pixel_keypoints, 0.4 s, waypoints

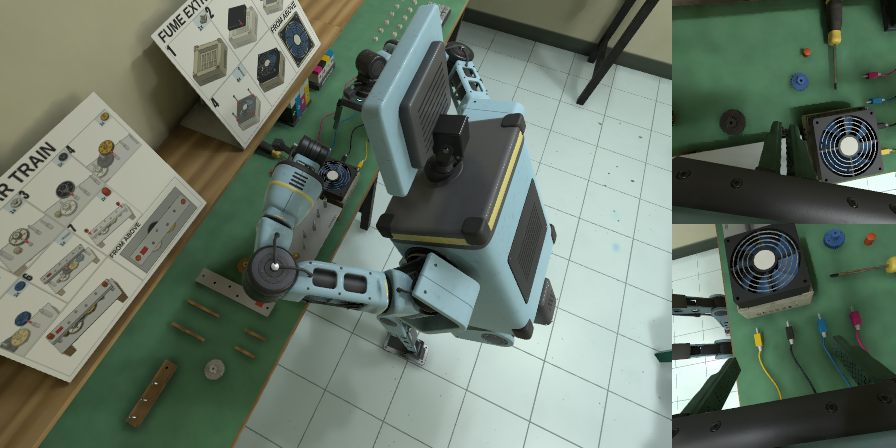R 55 -295 1288, -23 81 54, -90 -39 20, 110. L -112 -119 1136, -26 21 94, 72 -60 33, 8. Base. Camera 1892, 0 -48 -88

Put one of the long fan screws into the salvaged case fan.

R526305500 L492368572487388565482393569 B500500500
